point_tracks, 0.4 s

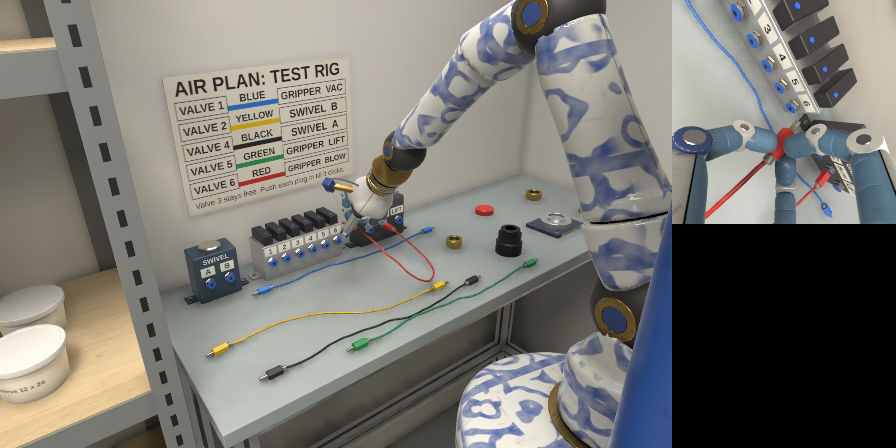R 31 1 1013, -34 51 79, 47 -64 61, 9, tips 0 -15 132, 7 5 130, -11 8 133. Base. Camera 532, -5 -91 -41
0: (372.5, 191.9, 0.918)
1: (346.5, 227.9, 1.004)
2: (352.7, 219.1, 1.022)
3: (0.000, -0.015, 0.132)
4: (0.007, 0.005, 0.130)
5: (-0.011, 0.008, 0.133)
base: (0.000, 0.000, 0.000)

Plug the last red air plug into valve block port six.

0: (365.1, 217.8, 0.960)
1: (344.7, 247.1, 1.054)
2: (349.5, 241.2, 1.065)
3: (0.000, -0.013, 0.130)
4: (0.009, 0.006, 0.131)
5: (-0.009, 0.003, 0.129)
